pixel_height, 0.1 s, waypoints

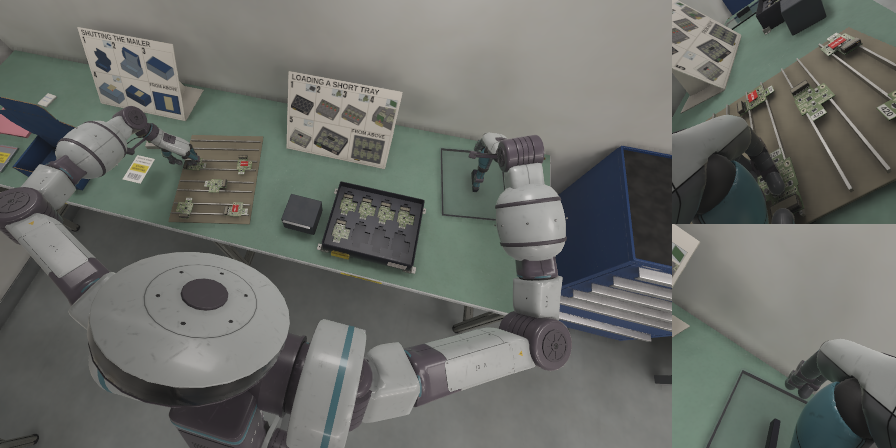R 446 874 591, 0 100 0, 25 0 97, 119, tips 21 -14 152, 30 130 154, 6 130 155. L -621 1088 754, -10 99 1, -99 -10 -4, 6, tips 24 -39 134, 27 -77 135, 8 -54 93. Base. Camera 1112, -1 91 41, 100 1 0

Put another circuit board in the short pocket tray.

R478164238t500500500i500500500m500500500 L185163025500500500494t500495499i501506500m500500499 B500500500
